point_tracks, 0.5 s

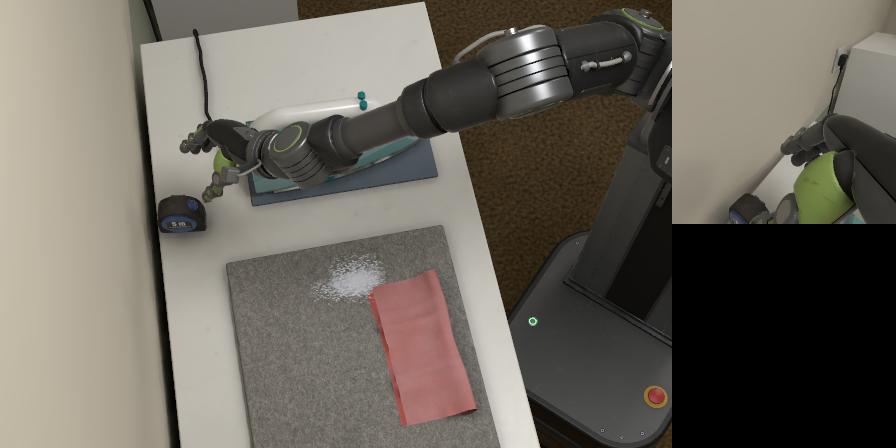R -191 -77 1479, -54 54 65, -37 -84 40, 65, tips 16 9 113, 25 91 112, 6 91 114, -12 92 111, -28 89 95. Camera 1459, -3 -45 -89
0: (240.0, 116.6, 1.401)
1: (209.1, 193.4, 1.461)
2: (190.1, 144.0, 1.496)
3: (0.016, 0.009, 0.113)
4: (0.025, 0.091, 0.112)
5: (0.006, 0.091, 0.114)
6: (-0.012, 0.092, 0.111)
7: (-0.028, 0.089, 0.095)

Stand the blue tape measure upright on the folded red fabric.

0: (234.1, 145.3, 1.469)
1: (190.9, 211.3, 1.525)
2: (183.7, 161.3, 1.563)
7: (-0.029, 0.091, 0.095)
